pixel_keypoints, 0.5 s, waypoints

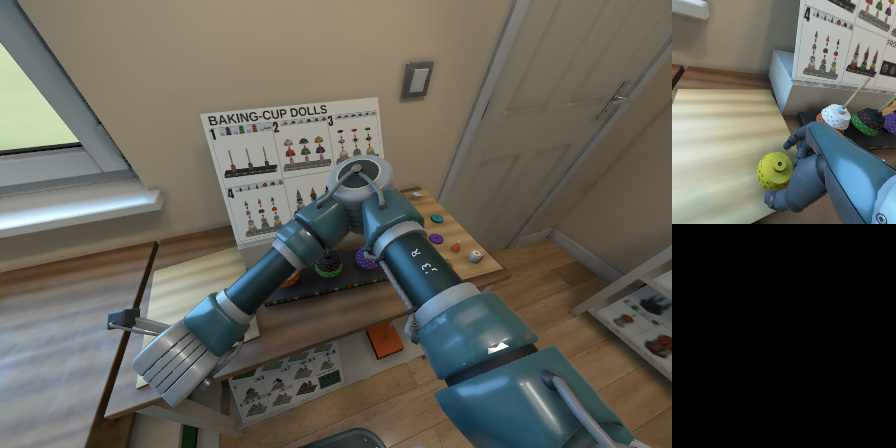R -238 209 483, -33 62 71, 25 -67 70, 44, tips 15 6 124, 15 88 126, 6 44 74, -10 40 66, -22 39 59. Base. Head -14 43. Camera 1282, 0 -73 -68

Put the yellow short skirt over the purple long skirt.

R390614519383665521398626511t500503500i500498500m500500499r500500499l500500500 B500500500
